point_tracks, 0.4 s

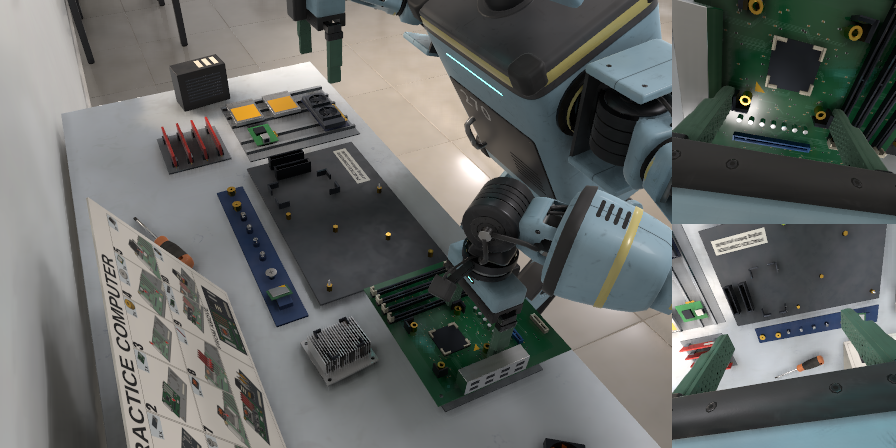R -28 -272 939, 2 75 66, 41 60 -69, 110. L 199 143 818, 2 75 67, -40 -61 69, 97. Base. Camera 732, -2 -75 -66
0: (315.3, -15.6, 0.859)
1: (303.5, 43.8, 0.983)
2: (334.4, 75.2, 0.894)
10: (486.0, 264.4, 0.738)
11: (450.7, 294.2, 0.858)
12: (496.6, 353.1, 0.778)
base: (0.000, 0.000, 0.000)

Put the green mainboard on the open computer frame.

0: (320.3, -3.4, 0.887)
1: (306.1, 53.2, 1.010)
2: (341.0, 83.6, 0.924)
10: (462.2, 243.8, 0.766)
11: (433.2, 278.1, 0.882)
12: (471.1, 327.4, 0.810)
